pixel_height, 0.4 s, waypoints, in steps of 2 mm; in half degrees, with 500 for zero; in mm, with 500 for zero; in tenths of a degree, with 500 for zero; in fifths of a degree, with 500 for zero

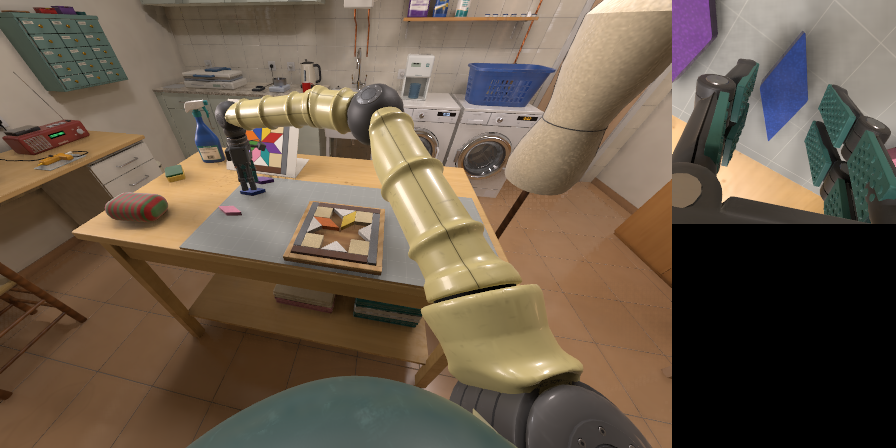R -326 439 741, 0 100 -1, 16 -1 -99, 48. Base. Head -22 41. Camera 1361, 0 66 75, 100 0 0

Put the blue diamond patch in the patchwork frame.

R251185450501501500500 B500500500
